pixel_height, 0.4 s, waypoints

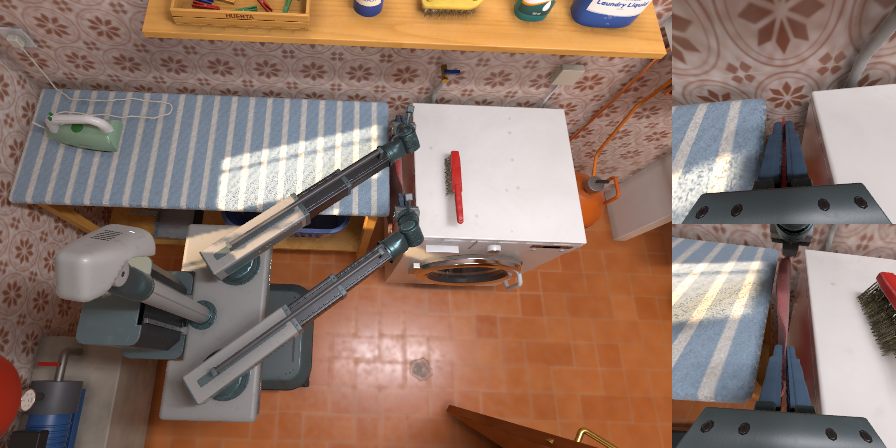R 269 1376 577, 3 63 78, 100 -1 -3, 5. L 276 1375 902, 2 63 78, 100 1 -3, 4. Camera 1400, 2 95 33, 100 -2 0

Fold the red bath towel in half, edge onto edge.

R396196024500500500495 L394117025500500500496
